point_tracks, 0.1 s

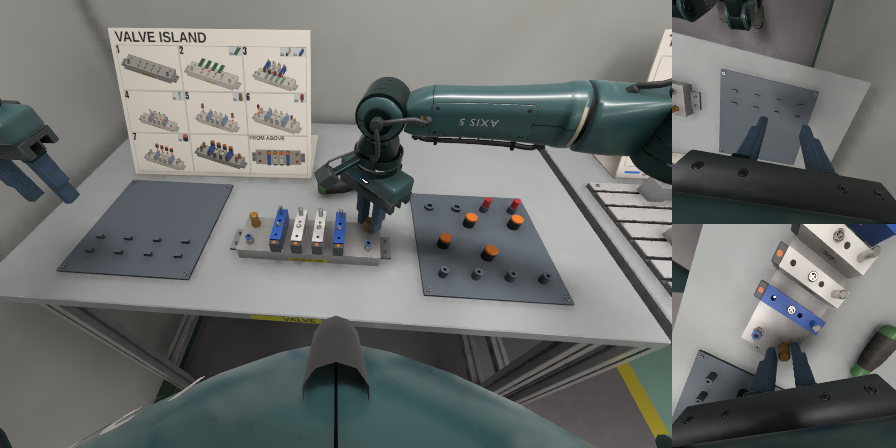R 60 -6 517, 0 67 75, -66 -56 50, 21. L -409 -45 409, 0 66 75, -100 -5 5, 45. Base. Head 0 48. Camera 429, 0 -67 -74
0: (375.6, 165.6, 0.427)
1: (376.7, 226.3, 0.507)
2: (360.6, 213.7, 0.527)
10: (-33.2, 110.8, 0.319)
11: (26.3, 190.0, 0.411)
12: (69.6, 192.3, 0.407)
base: (0.000, 0.000, 0.000)
head: (0.000, 0.838)

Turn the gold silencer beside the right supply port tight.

0: (375.7, 165.4, 0.428)
1: (379.6, 223.0, 0.512)
2: (357.9, 216.9, 0.522)
10: (-33.1, 110.8, 0.319)
11: (26.3, 190.1, 0.411)
12: (69.6, 192.3, 0.408)
